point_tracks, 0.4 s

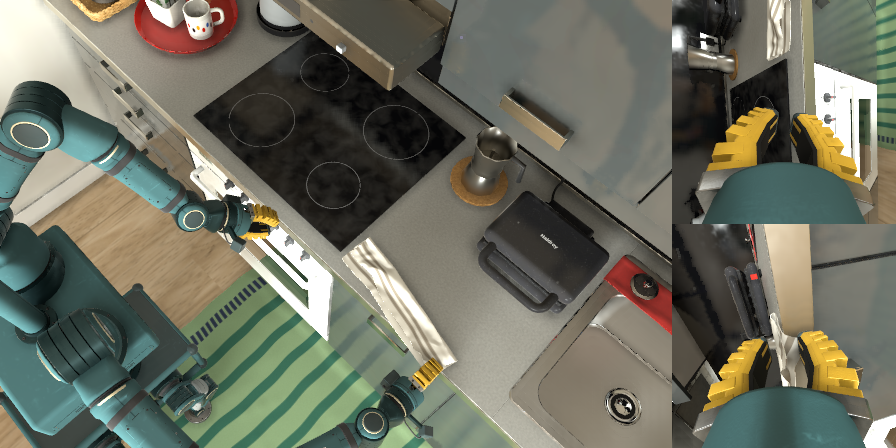R 211 327 1323, 72 -49 50, -18 56 81, 32. L -155 1 1357, 78 14 61, -56 59 58, 16. Camera 2226, 3 -45 -89
0: (393.7, 404.4, 1.263)
1: (433.4, 365.7, 1.302)
2: (426.3, 374.1, 1.344)
10: (220.2, 215.5, 1.283)
11: (263.3, 228.1, 1.367)
12: (271.1, 218.8, 1.346)

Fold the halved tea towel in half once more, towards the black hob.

0: (393.7, 404.7, 1.260)
1: (431.4, 368.6, 1.311)
2: (428.6, 371.8, 1.327)
10: (220.2, 215.5, 1.283)
11: (263.5, 227.9, 1.366)
12: (270.9, 219.1, 1.347)
